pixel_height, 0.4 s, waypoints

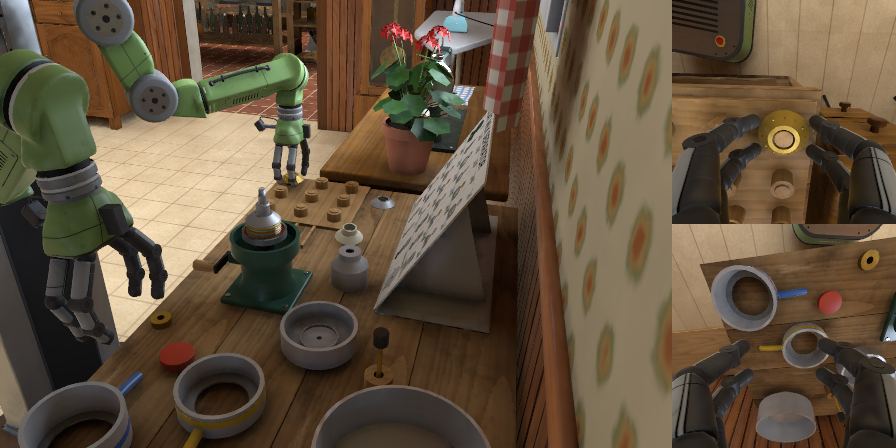R -254 400 514, 16 98 -6, 37 0 93, 72, tips 18 -44 147, 18 44 147, -18 44 147, -18 -44 147. L -106 551 1250, 0 100 0, 29 0 96, 52, tips 19 34 147, 18 -34 146, -18 -34 147, -18 34 147. Base. Camera 574, 0 48 88, 100 -1 0

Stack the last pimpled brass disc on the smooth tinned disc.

R119308173500500500501t500500500i500500500m500500500r500500500 L291173025500499501501i500500500m500500500r500500500 B500500500
